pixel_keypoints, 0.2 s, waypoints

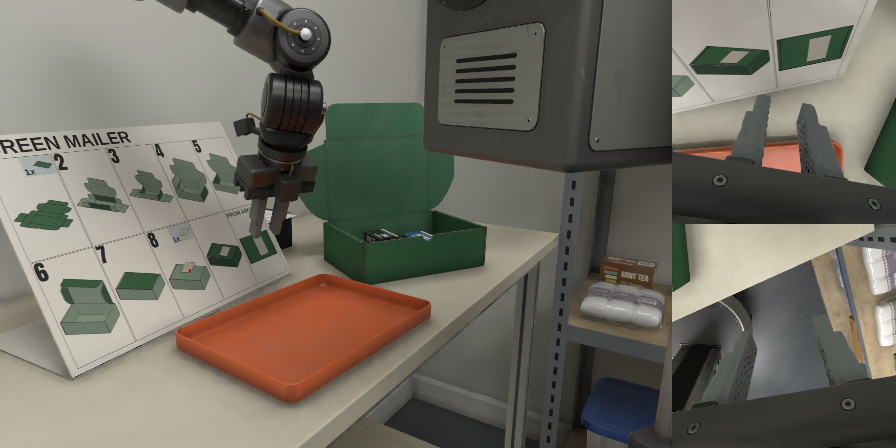R 395 -166 1000, 7 95 31, 71 -27 66, 49. L -110 5 825, -24 80 55, 82 -14 56, 24. Base. Camera 308, -1 -97 -23

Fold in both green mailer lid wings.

R710269500 L443404500 B500500500
